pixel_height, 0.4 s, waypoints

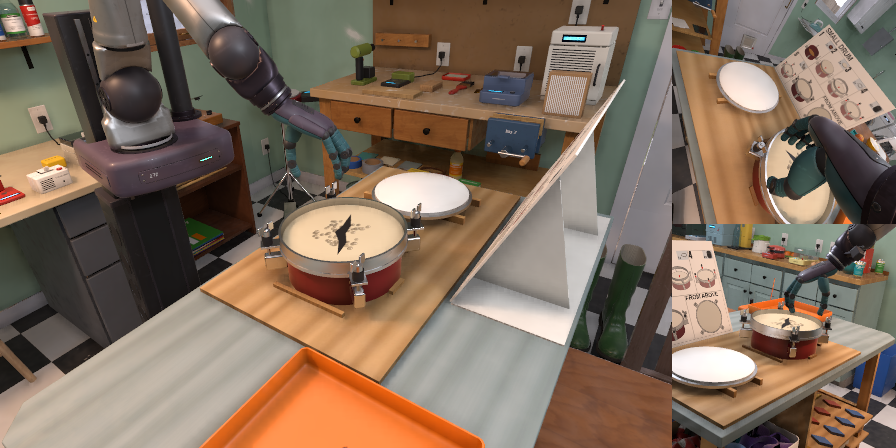R -51 310 737, -1 100 0, 100 1 4, 60, tips 15 11 124, 21 86 125, 4 88 125, -12 86 122, -28 88 110. Base. Camera 469, -2 50 87, 100 5 0

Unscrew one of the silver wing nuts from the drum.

R330168148500487500499t500498500i500499500m500496500r500499500l500499500 B500501500
